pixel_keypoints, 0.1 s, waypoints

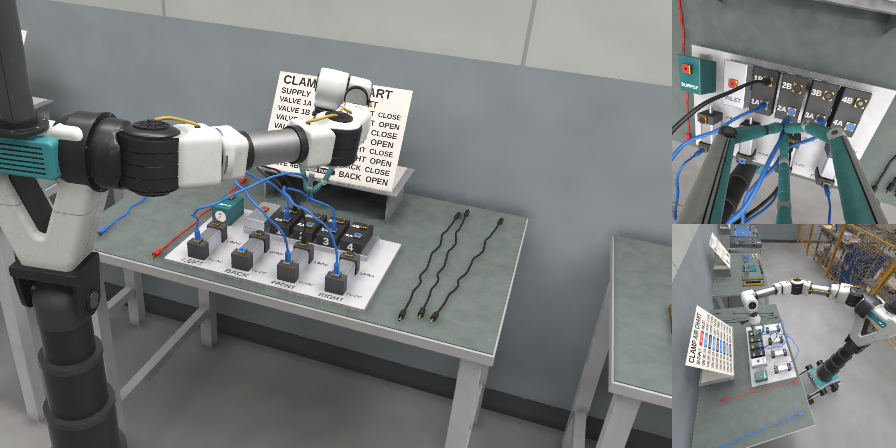R -69 -93 1788, -20 87 46, 78 42 -47, 3, tips 0 -9 200, 5 4 199, -8 5 200. Base. Camera 1803, 5 -87 -48

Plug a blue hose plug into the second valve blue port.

R481397504471455504476458506t500507497i493495497m510494496 B500501500
